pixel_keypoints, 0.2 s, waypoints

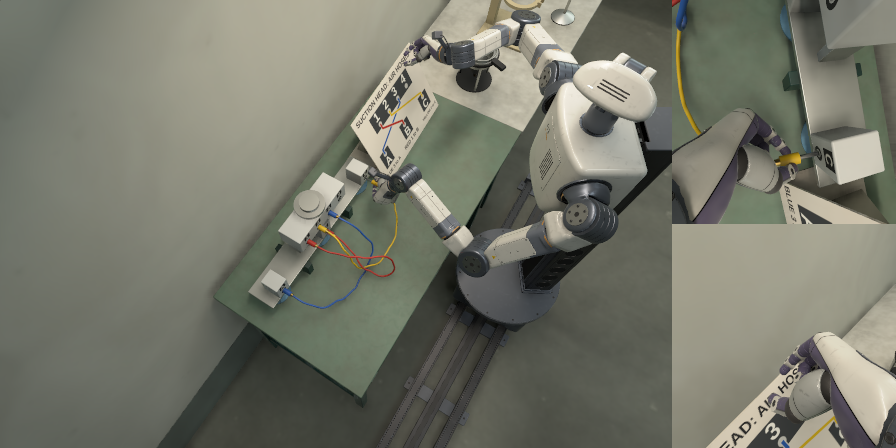R 241 -561 1620, -72 27 64, 5 -90 44, 16, tips 15 25 124, 15 69 125, 6 44 74, -10 40 66, -21 39 60. L 141 -139 1680, -15 -44 89, 31 -87 -38, 3, tips 16 -34 124, 16 -59 126, 7 -45 63, -10 -43 56, -22 -42 51. Base. Camera 1549, -7 -44 -90

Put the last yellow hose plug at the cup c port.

R600224500570255501570247499t500500499i500499500m500500500l500500500 L546458500539436501538441499t502486495i503514495m500500500r500501500l501501501 B500500500
